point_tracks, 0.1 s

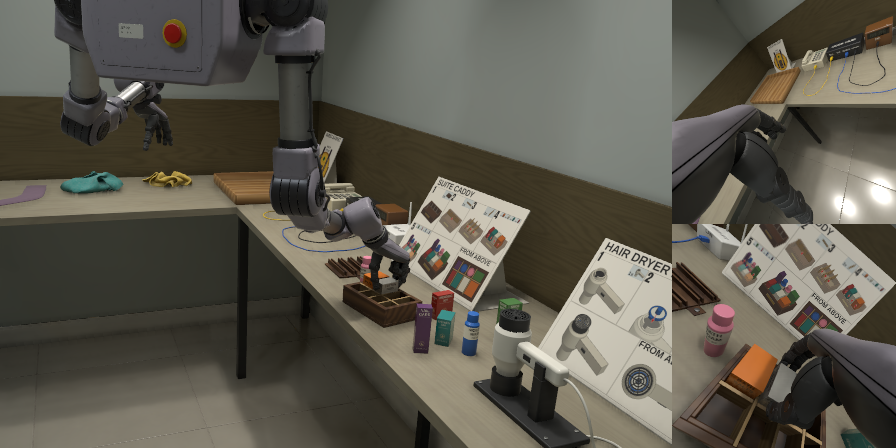R 129 151 1674, -7 95 30, 83 -11 54, 47, tips 15 15 124, 23 78 125, 5 78 125, -12 43 56, -28 40 51. L -542 -242 1980, -5 96 28, -30 25 -92, 96, tips 15 12 123, 26 -105 124, 5 -106 125, -16 -106 122, -40 -102 103. Base. Camera 668, 5 -96 -28
0: (389.8, 237.6, 1.638)
1: (374.9, 283.9, 1.656)
2: (395.7, 279.8, 1.692)
3: (0.015, 0.015, 0.124)
4: (0.023, 0.078, 0.125)
5: (0.005, 0.078, 0.125)
6: (-0.012, 0.043, 0.056)
7: (-0.028, 0.040, 0.051)
10: (155.3, 103.2, 1.947)
11: (145.2, 145.8, 1.926)
12: (166.5, 140.7, 2.033)
13: (0.015, 0.012, 0.123)
14: (0.026, -0.105, 0.124)
15: (0.005, -0.106, 0.125)
16: (-0.016, -0.106, 0.122)
17: (-0.040, -0.102, 0.103)
base: (0.000, 0.000, 0.000)

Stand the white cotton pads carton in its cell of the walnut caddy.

0: (389.7, 237.6, 1.638)
1: (374.4, 284.0, 1.655)
2: (395.9, 279.8, 1.693)
3: (0.014, 0.014, 0.124)
4: (0.023, 0.079, 0.126)
5: (0.005, 0.079, 0.125)
7: (-0.027, 0.040, 0.051)
10: (155.2, 103.2, 1.947)
11: (145.2, 145.8, 1.926)
12: (166.5, 140.7, 2.033)
